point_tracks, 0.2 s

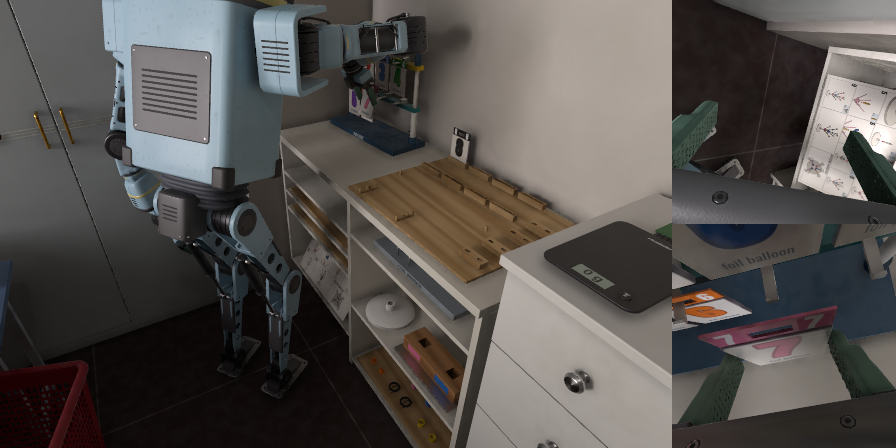R 109 -444 1579, 38 61 69, 55 45 -70, 74. L -508 73 1732, 47 45 76, 71 -71 -2, 110. Base. Camera 1435, -3 -84 -55
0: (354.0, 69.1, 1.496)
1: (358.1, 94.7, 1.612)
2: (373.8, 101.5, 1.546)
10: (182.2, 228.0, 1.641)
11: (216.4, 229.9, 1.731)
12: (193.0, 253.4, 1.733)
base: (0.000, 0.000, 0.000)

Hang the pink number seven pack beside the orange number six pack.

0: (354.8, 75.5, 1.509)
1: (359.6, 100.7, 1.621)
2: (373.6, 107.0, 1.562)
10: (182.2, 228.1, 1.641)
11: (216.4, 229.9, 1.731)
12: (193.0, 253.4, 1.733)
